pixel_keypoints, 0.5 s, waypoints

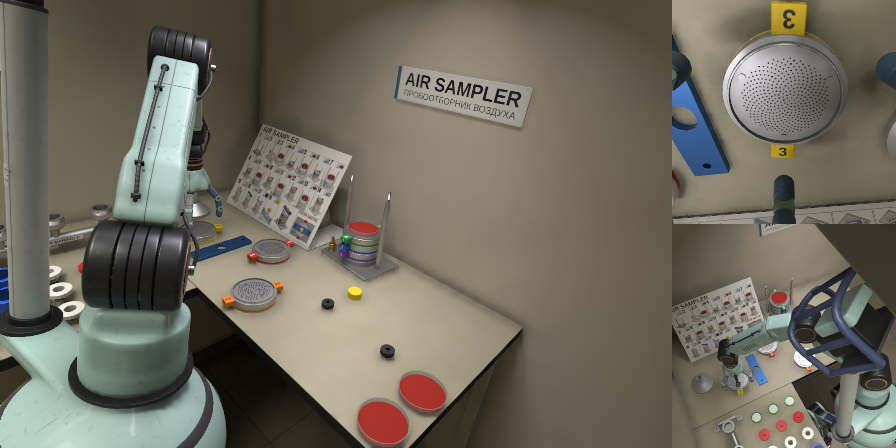R -403 -20 1147, -10 89 44, -14 -45 88, 127, tips 0 -72 147, 61 36 147, -62 36 147. Base. Camera 586, 10 -89 -43

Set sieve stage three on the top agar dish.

R364438519360515515370480521t500501500i500500500m500500500 B500500500
